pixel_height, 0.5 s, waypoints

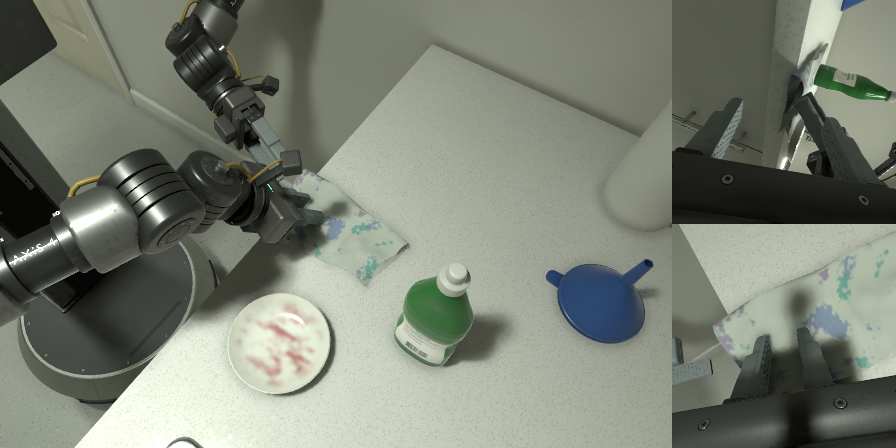R -38 634 401, 55 75 37, 55 1 -83, 26. L -88 641 487, 60 31 -74, 20 -95 -24, 77. Camera 651, 1 86 51, 100 -1 0

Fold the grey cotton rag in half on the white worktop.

R304207015500500500498 L277165010500500500500
